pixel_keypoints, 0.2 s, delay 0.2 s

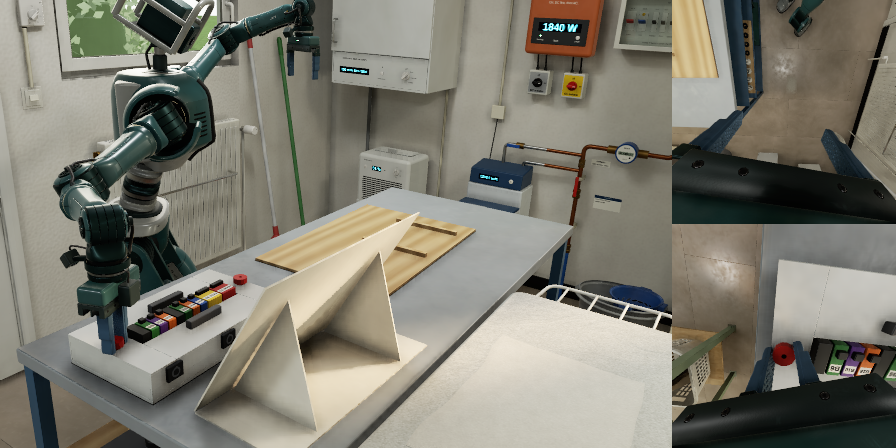R -371 197 1045, -4 94 34, 22 -32 92, 27. L -110 -494 2052, -4 94 33, -70 -26 67, 110. Base. Camera 624, 4 -94 -34

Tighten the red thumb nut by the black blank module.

R274575500274679507285666493 L467219500 B500500500
